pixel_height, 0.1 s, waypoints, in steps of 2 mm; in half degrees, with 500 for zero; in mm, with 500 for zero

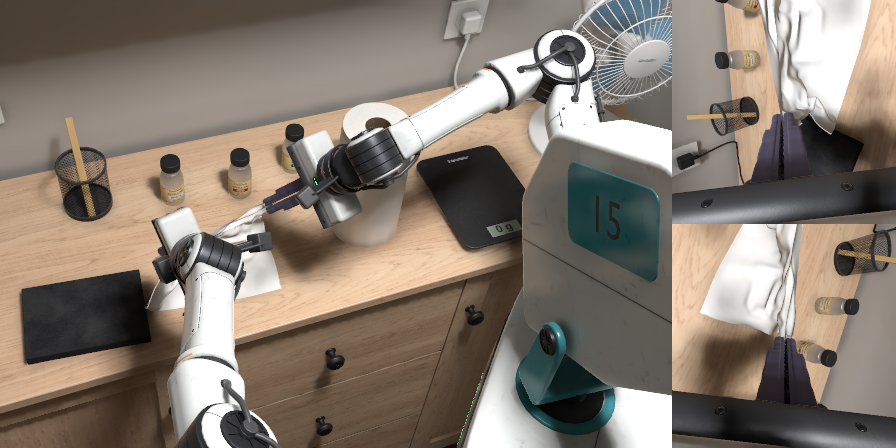R -11 996 886, -50 79 34, -47 -58 66, 2. L -160 997 777, -31 73 61, 43 68 -59, 2. Camera 1962, 7 76 65, 100 -9 0

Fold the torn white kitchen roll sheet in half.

R276204477507514504498 L165243476505515503501
